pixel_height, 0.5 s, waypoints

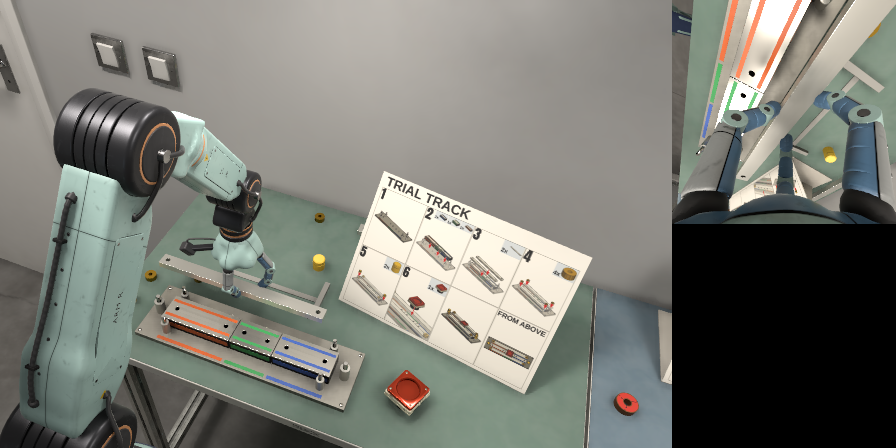R -137 909 704, -2 100 -5, 35 6 94, 50, tips 0 -13 148, 36 25 147, -36 25 147. Base. Camera 1011, 4 71 70, 100 -6 0

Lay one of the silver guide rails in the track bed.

R237321100497500501485t500510495i499493500m501493500 B500500500
